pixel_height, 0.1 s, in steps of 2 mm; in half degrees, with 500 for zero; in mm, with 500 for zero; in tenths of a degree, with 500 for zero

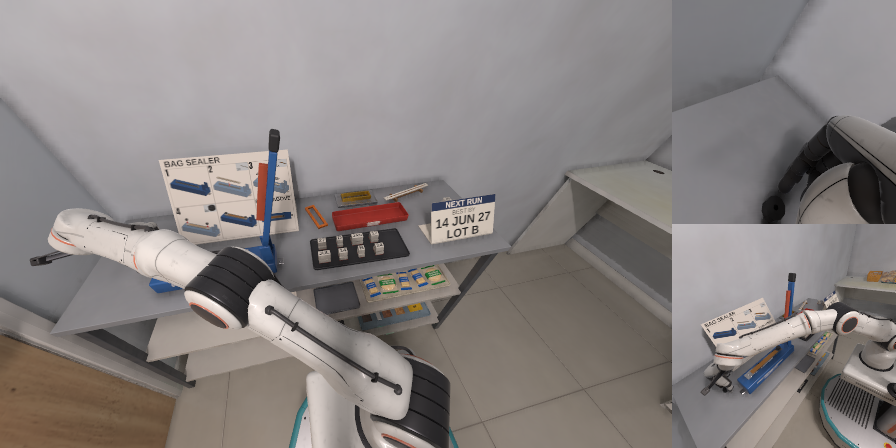R -620 602 446, 0 100 0, -46 0 89, 23, tips 21 35 176, 22 99 178, 9 61 103, -14 57 91, -30 56 84. Base. Camera 1425, 0 69 72, 100 0 0

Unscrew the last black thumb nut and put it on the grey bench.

R144258418500500500501t501500500i500500500m500501502r500500502l500500500 B500500500
